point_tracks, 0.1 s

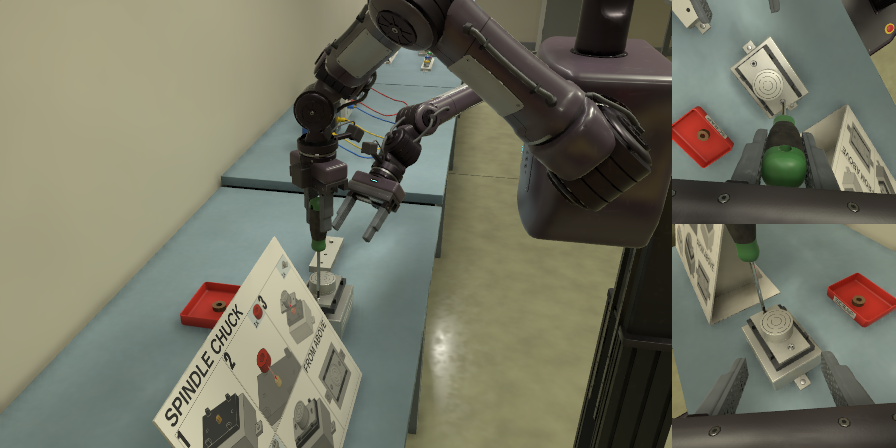R 34 11 1262, -51 82 -26, -77 -29 58, 70. L -31 -6 1111, 0 89 45, 60 36 -71, 31. Base. Camera 741, 0 -89 -45
0: (380.3, 180.8, 1.293)
1: (369.2, 234.9, 1.236)
2: (334.6, 221.9, 1.288)
10: (316.8, 156.2, 1.056)
11: (326.3, 224.6, 1.092)
12: (309.7, 214.4, 1.129)
base: (0.000, 0.000, 0.000)

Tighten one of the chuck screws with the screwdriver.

0: (380.6, 180.7, 1.293)
1: (369.4, 234.8, 1.236)
2: (334.8, 221.8, 1.288)
10: (316.3, 154.0, 1.056)
11: (322.2, 218.5, 1.106)
12: (312.7, 216.1, 1.115)
